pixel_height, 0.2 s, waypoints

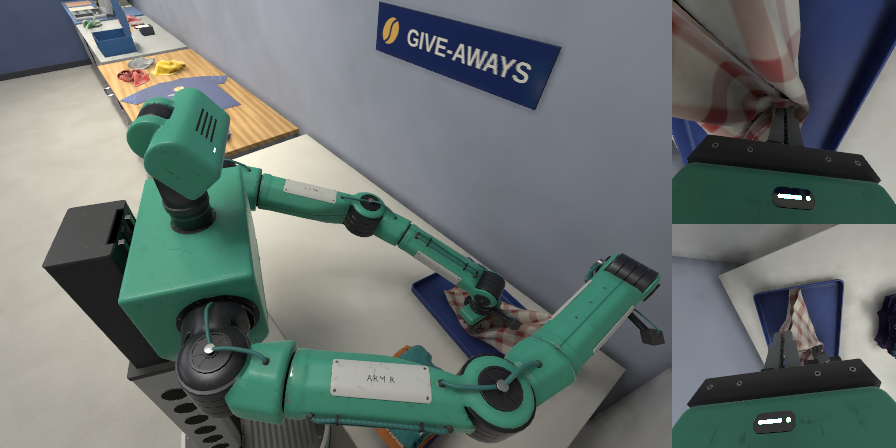R 555 708 399, 12 99 7, -87 14 -48, 3. L 415 930 536, 13 99 6, -87 14 -48, 2. Base. Camera 950, 0 69 73, 100 0 0

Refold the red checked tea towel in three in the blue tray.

R583324255500500500498 L472325014501500501498 B500500500
